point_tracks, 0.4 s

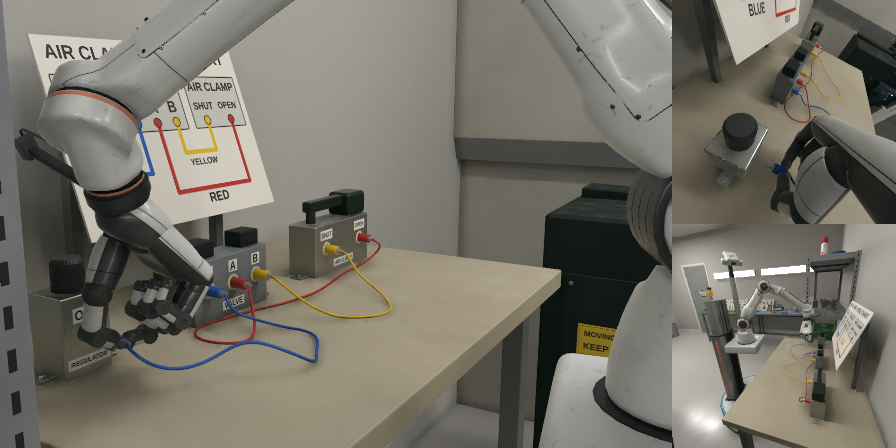R -248 147 819, -27 96 7, 53 9 84, 1, tips 24 50 154, 26 79 156, 9 64 89, -15 60 80, -31 60 72. Base. Camera 338, 0 -98 -19
0: (146.6, 250.9, 0.811)
1: (112.9, 351.0, 0.811)
2: (127.0, 349.9, 0.828)
3: (0.024, 0.050, 0.154)
4: (0.026, 0.079, 0.156)
5: (0.009, 0.064, 0.089)
6: (-0.015, 0.060, 0.080)
7: (-0.031, 0.060, 0.072)
base: (0.000, 0.000, 0.000)

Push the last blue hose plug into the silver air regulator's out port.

0: (146.4, 251.2, 0.812)
1: (112.4, 350.8, 0.812)
2: (126.0, 349.9, 0.829)
3: (0.026, 0.065, 0.146)
4: (0.029, 0.065, 0.147)
5: (0.009, 0.063, 0.089)
6: (-0.015, 0.060, 0.079)
7: (-0.031, 0.060, 0.073)
